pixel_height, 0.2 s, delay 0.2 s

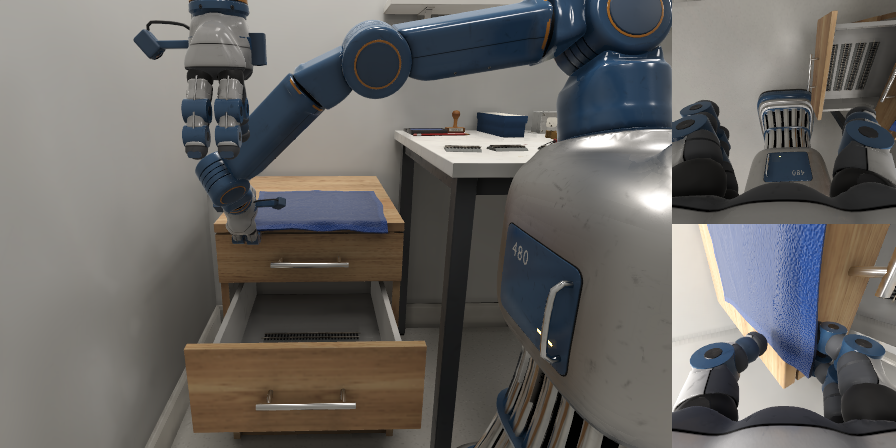R -186 264 888, 1 57 82, 0 82 -57, 33, tips 0 -28 116, 15 29 117, -15 27 118. L -120 43 487, 0 100 0, -3 0 100, 115, tips 0 72 116, 15 -71 117, -15 -71 117. Camera 563, 0 29 96, 100 0 0

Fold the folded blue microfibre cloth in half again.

R248217303500500500486t500508500i500494501m500491500
